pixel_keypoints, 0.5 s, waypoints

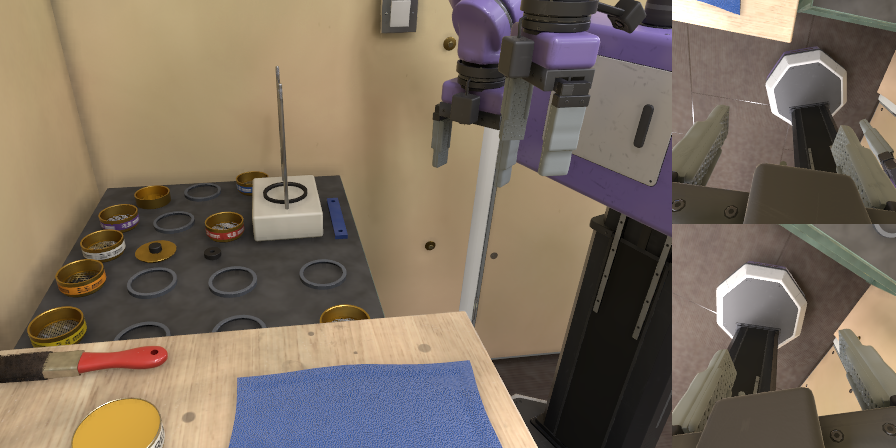R 198 -85 782, 1 87 49, -73 -33 60, 94. L 216 -87 584, 0 87 49, -12 -49 87, 94. Base. Camera 1339, -1 -87 -49

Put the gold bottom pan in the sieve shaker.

R643291501 L713211504671356503716410504 B515499396
